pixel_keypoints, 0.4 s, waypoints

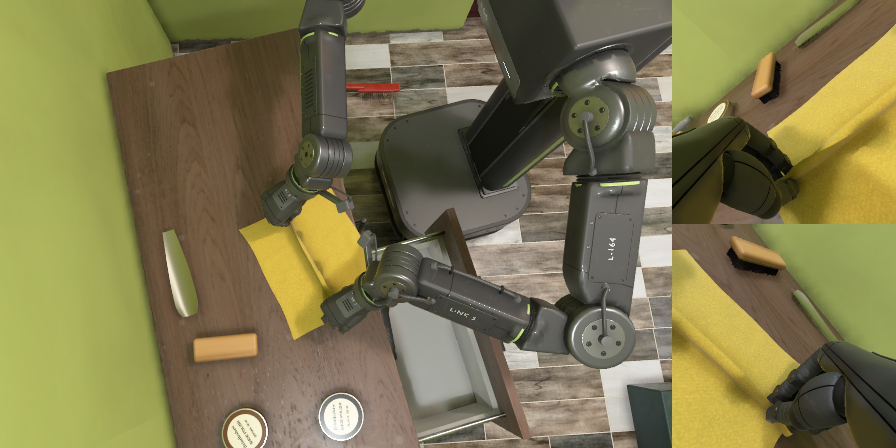R -95 -10 919, 0 21 98, -85 51 -11, 0, tips 13 35 105, 19 44 106, 3 42 106, -11 39 102, -23 41 92. L 4 151 885, -1 22 98, 86 -50 13, 0, tips 13 -36 102, 17 -48 105, 3 -47 104, -10 -45 102, -24 -46 92. Camera 1719, 1 -22 -98

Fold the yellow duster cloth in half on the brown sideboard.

R448465502464480504443499500t500485498i498516500m500516499r500518500l500519500 L503614500t500493497i500506498m500501499r500500500l500499500
